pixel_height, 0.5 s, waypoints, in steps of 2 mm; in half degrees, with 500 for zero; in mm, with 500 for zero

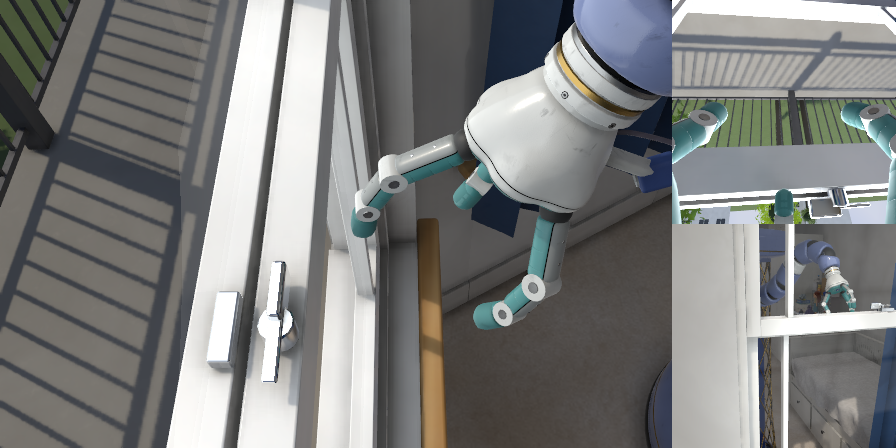R 30 414 254, -51 86 -8, -40 -32 -86, 103, tips 0 -59 147, 52 30 147, -52 30 147. Camera 1844, -10 83 55, 99 11 0

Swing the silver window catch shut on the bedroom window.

R370255745492509514501t500500500i501500500m499500500
